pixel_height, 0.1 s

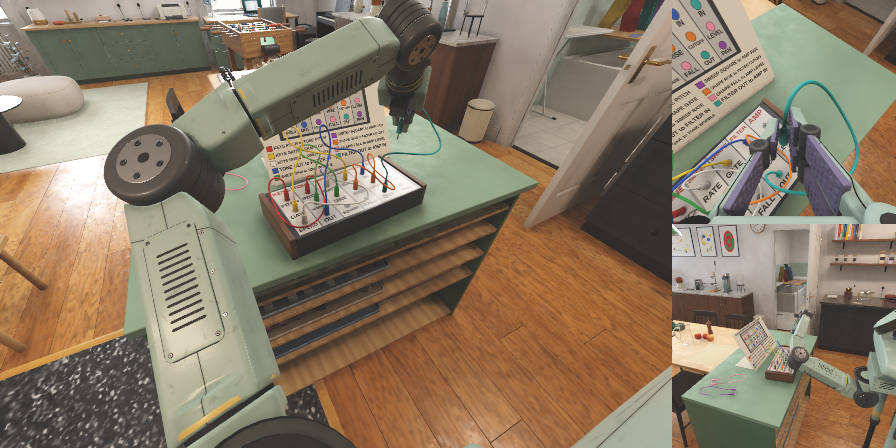R 146 245 610, 20 74 64, 95 0 -30, 10. Base. Head -26 43. Camera 471, 0 68 73, 100 0 0

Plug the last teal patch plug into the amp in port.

R389123195510474499490 B500500500
